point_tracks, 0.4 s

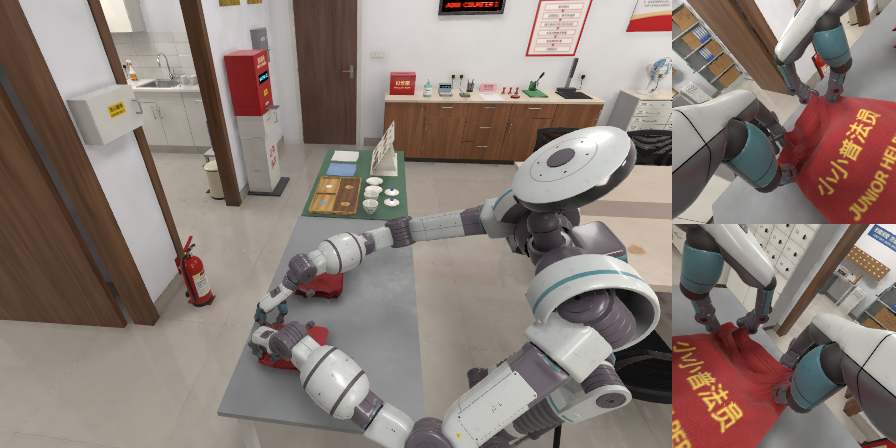R -238 376 1297, -9 88 48, -92 11 -38, 14, tips 22 40 153, 30 74 154, 6 75 154. L -233 448 1188, -9 79 61, 82 41 -40, 27, tips 21 -35 153, 30 -82 155, 6 -81 154. Base. Camera 1075, -2 -83 -55
0: (271.4, 298.9, 1.239)
1: (275.7, 322.7, 1.303)
2: (266.8, 324.7, 1.290)
3: (0.022, 0.040, 0.153)
4: (0.030, 0.074, 0.154)
5: (0.006, 0.075, 0.154)
10: (265.9, 332.9, 1.115)
11: (272.1, 357.5, 1.179)
12: (262.0, 349.9, 1.198)
13: (0.021, -0.035, 0.153)
14: (0.030, -0.082, 0.155)
15: (0.006, -0.081, 0.154)
base: (0.000, 0.000, 0.000)

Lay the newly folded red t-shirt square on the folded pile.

0: (267.2, 292.6, 1.223)
1: (274.1, 316.6, 1.289)
2: (261.5, 318.3, 1.276)
3: (0.022, 0.034, 0.153)
4: (0.030, 0.082, 0.154)
5: (0.006, 0.082, 0.154)
10: (261.9, 328.4, 1.095)
11: (268.6, 354.2, 1.158)
12: (257.3, 344.1, 1.182)
13: (0.021, -0.030, 0.153)
14: (0.030, -0.085, 0.155)
15: (0.006, -0.086, 0.154)
